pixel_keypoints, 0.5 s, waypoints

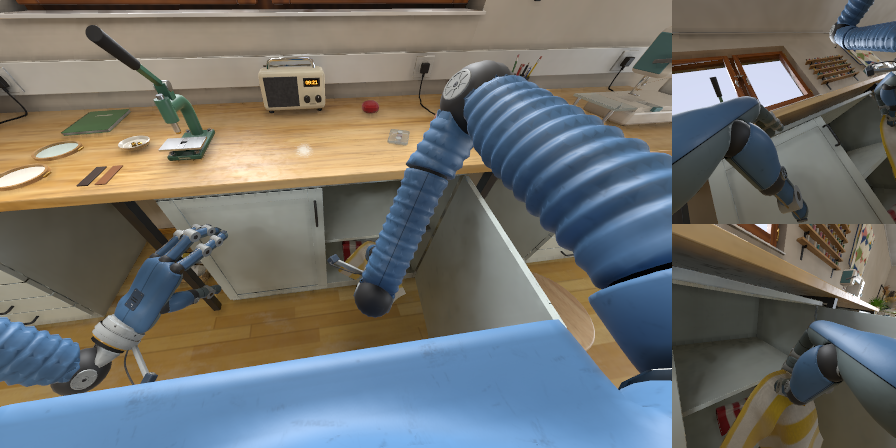R 145 85 785, -6 16 99, 69 -71 15, 0, tips 30 63 197, 31 89 199, 11 72 101, -18 69 90. L -347 115 647, 39 -21 89, -22 92 32, 154, tips 27 17 196, 37 -167 198, 7 -168 200, -22 -169 194. Head -8 46. Camera 1193, 0 -69 -72

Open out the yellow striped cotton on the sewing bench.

R549531500538538500542531500t499526490i503474489m500500500r500500500 L337585500
